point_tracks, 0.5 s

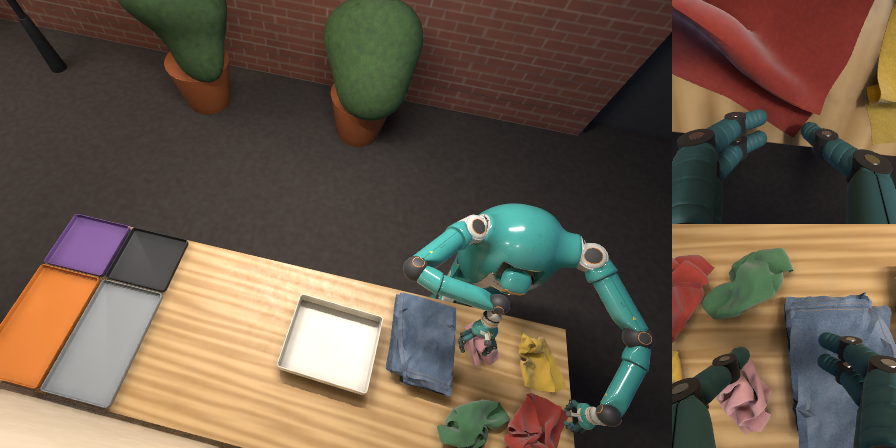R 519 473 1385, -17 84 52, -97 -23 6, 66, tips 0 -42 146, 12 41 147, -12 41 147. L 952 789 1506, -5 48 87, 15 -86 48, 32, tips 0 25 145, 12 -24 146, -12 -24 146. Base. Camera 2483, 5 -48 -87
0: (484.9, 326.6, 1.323)
1: (484.2, 351.6, 1.382)
2: (461.6, 345.9, 1.388)
3: (0.000, -0.042, 0.146)
4: (0.012, 0.041, 0.147)
5: (-0.012, 0.041, 0.147)
10: (586.7, 415.0, 1.401)
11: (566.7, 408.8, 1.518)
12: (568.7, 423.0, 1.493)
13: (0.000, 0.025, 0.145)
14: (0.012, -0.024, 0.146)
15: (-0.012, -0.024, 0.146)
base: (0.000, 0.000, 0.000)

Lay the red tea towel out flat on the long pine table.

0: (484.9, 326.6, 1.323)
1: (484.3, 351.7, 1.382)
2: (461.5, 345.9, 1.388)
4: (0.012, 0.041, 0.146)
5: (-0.012, 0.041, 0.146)
10: (583.3, 415.3, 1.419)
11: (563.8, 408.9, 1.537)
12: (565.7, 423.4, 1.511)
13: (0.000, 0.026, 0.145)
